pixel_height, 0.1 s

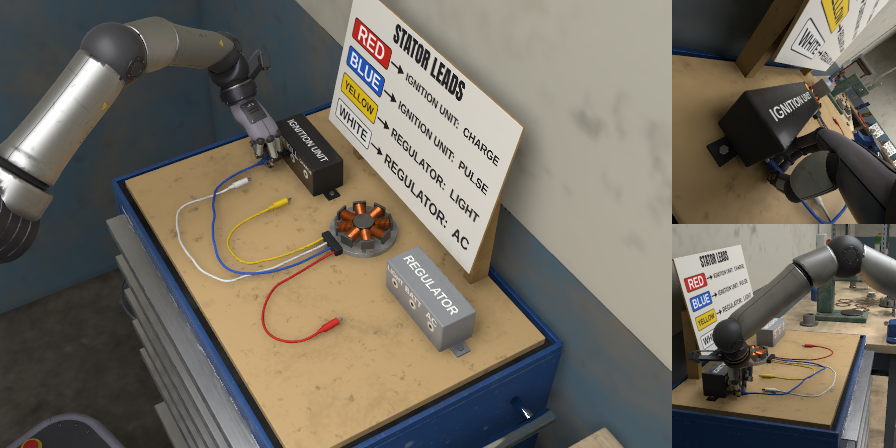R -125 1056 1215, 0 100 0, 62 0 -78, 6, tips 14 32 103, 19 50 104, 6 50 104, -8 36 47. Base. Camera 1067, 0 71 70, 100 0 0

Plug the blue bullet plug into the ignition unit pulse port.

R265155015500504501494t501518492i499491497m499491496r500500500 B500500500
